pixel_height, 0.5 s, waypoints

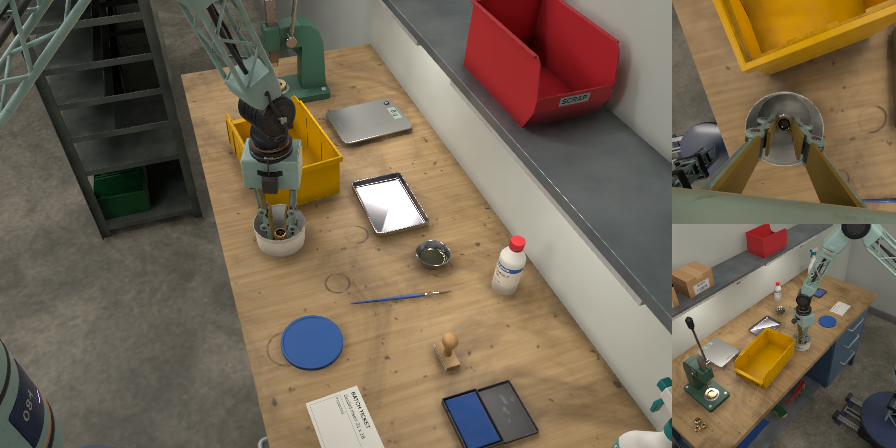R -141 970 943, 0 100 0, 100 0 -6, 29. Camera 1007, -1 71 70, 100 1 0

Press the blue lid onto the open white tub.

R279230033500500500512
